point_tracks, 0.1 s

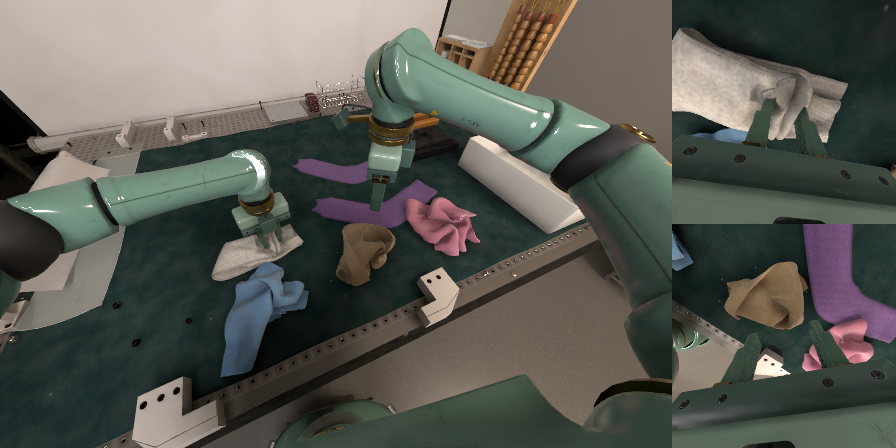R 85 -62 453, 0 65 76, 24 -74 63, 60. L -163 39 570, 0 65 76, 85 -40 34, 28. Base. Camera 1290, 0 -65 -76
0: (387.3, 136.2, 0.361)
1: (374.5, 205.8, 0.428)
2: (379.2, 179.9, 0.478)
10: (258.7, 204.9, 0.478)
11: (279.5, 234.5, 0.578)
12: (261.8, 242.4, 0.562)
base: (0.000, 0.000, 0.000)

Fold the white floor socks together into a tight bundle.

10: (259.1, 203.4, 0.476)
11: (280.9, 233.0, 0.576)
12: (261.2, 241.8, 0.558)
